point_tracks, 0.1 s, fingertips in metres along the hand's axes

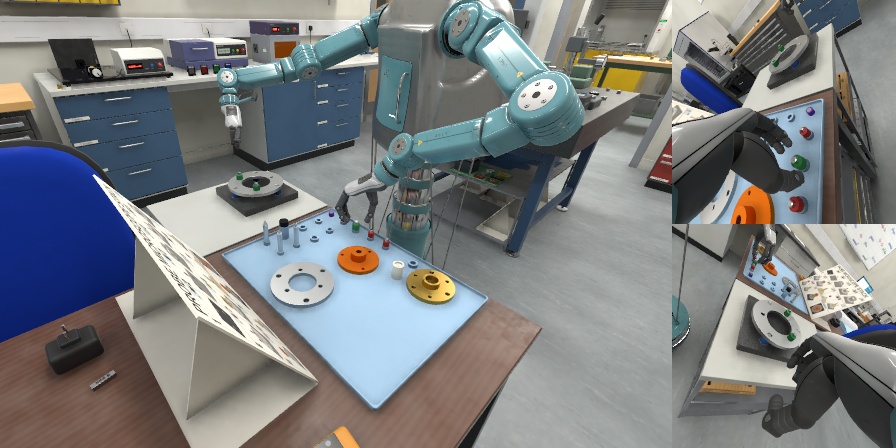R -340 -269 1180, -3 84 54, 20 53 -82, 30, tips 16 16 107, 16 78 107, 6 44 74. L 57 -18 899, -3 85 53, 99 10 -10, 37, tips 16 -21 125, 24 -73 125, 6 -73 125. Base. Camera 514, 3 -85 -53
0: (233.1, 111.0, 1.115)
1: (237.9, 143.6, 1.200)
2: (237.4, 148.6, 1.160)
3 thumb: (0.016, 0.016, 0.107)
4 index: (0.016, 0.078, 0.107)
5 middle: (0.006, 0.044, 0.074)
10: (359.6, 174.7, 0.835)
11: (367.1, 217.4, 0.896)
12: (345.7, 215.3, 0.902)
13 thumb: (0.016, -0.021, 0.125)
14 index: (0.024, -0.073, 0.125)
15 middle: (0.006, -0.073, 0.125)
base: (0.000, 0.000, 0.000)

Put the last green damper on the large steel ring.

0: (233.2, 111.0, 1.116)
1: (237.9, 143.7, 1.201)
2: (237.4, 148.6, 1.160)
3 thumb: (0.015, 0.015, 0.107)
4 index: (0.015, 0.078, 0.107)
10: (359.4, 175.1, 0.836)
11: (367.0, 217.7, 0.897)
12: (345.6, 215.6, 0.903)
15 middle: (0.006, -0.074, 0.125)
